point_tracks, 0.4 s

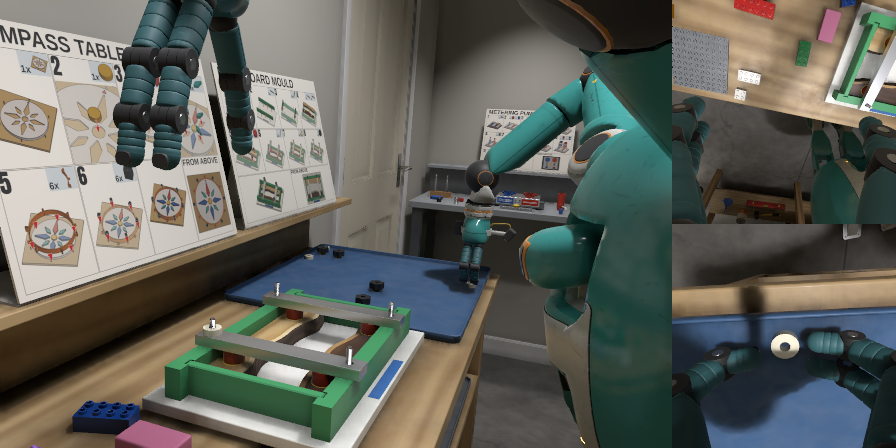R 302 128 1222, -5 98 19, -37 16 -92, 34, tips 0 -26 130, 12 25 130, -12 25 130. L -94 -60 388, -5 98 19, 20 -18 96, 126, tips 0 75 145, 12 -74 147, -12 -74 147. Base. Camera 1218, 5 -98 -19
0: (475.6, 227.6, 1.199)
1: (471.8, 277.0, 1.247)
2: (468.4, 283.2, 1.197)
3: (0.000, -0.026, 0.130)
4: (0.012, 0.025, 0.130)
5: (-0.012, 0.025, 0.130)
10: (203.5, -42.9, 0.365)
11: (240.5, 135.8, 0.459)
12: (148.0, 141.5, 0.318)
13: (0.000, 0.075, 0.145)
14: (0.012, -0.074, 0.147)
15: (-0.012, -0.074, 0.147)
base: (0.000, 0.000, 0.000)

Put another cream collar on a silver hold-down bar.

0: (474.8, 233.5, 1.200)
1: (471.1, 282.7, 1.248)
2: (467.6, 289.1, 1.198)
4: (0.012, 0.026, 0.130)
5: (-0.012, 0.026, 0.130)
10: (203.8, -42.9, 0.366)
11: (240.7, 135.7, 0.459)
12: (148.3, 141.4, 0.318)
